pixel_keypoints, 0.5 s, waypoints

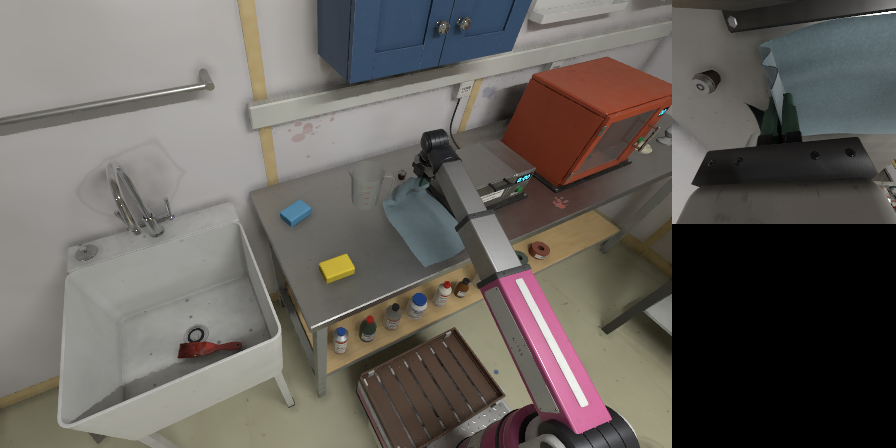R 319 -157 1230, 1 59 80, 49 70 -52, 2. Camera 1784, 3 -66 -75

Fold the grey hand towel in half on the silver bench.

R612432479596459483598463490
